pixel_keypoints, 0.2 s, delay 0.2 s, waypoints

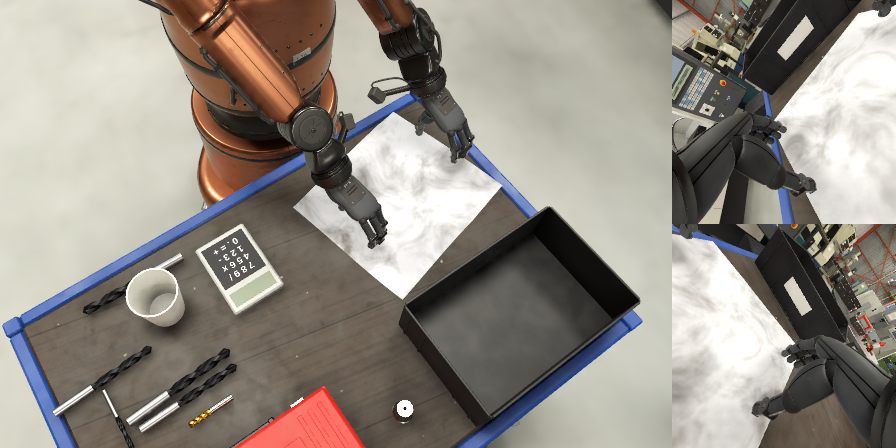R 42 -6 990, 1 45 89, 74 60 -31, 71, tips 13 -2 104, 18 81 105, 4 81 105, -10 82 102. L 185 -146 1057, 2 44 90, -74 -60 31, 71, tips 13 3 104, 18 -81 105, 3 -81 105, -10 -82 102. Camera 930, 0 -44 -90

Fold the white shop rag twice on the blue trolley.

R524456526502483524543532523t500501500i500500500m500501500r500500500 L607334525580375522616413524t500500500i500500500m500500500r500500500
